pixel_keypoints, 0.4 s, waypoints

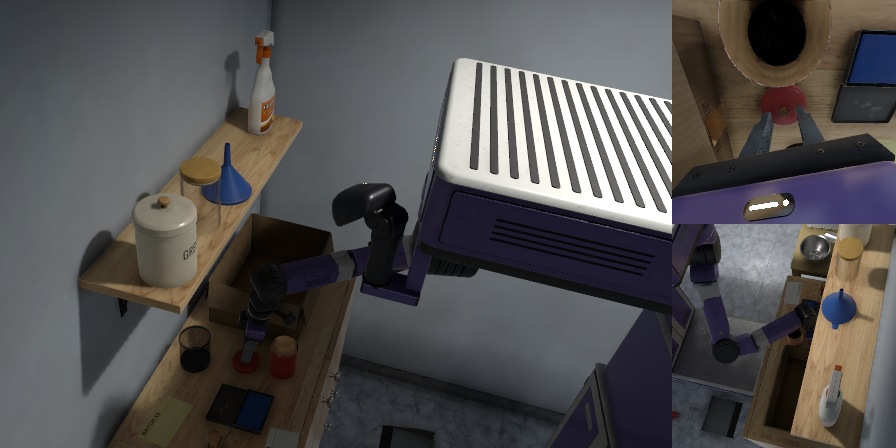R -242 346 1502, -30 77 57, 3 60 -80, 36. Camera 2066, 13 -79 -59

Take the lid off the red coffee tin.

R422607462413639469411670458
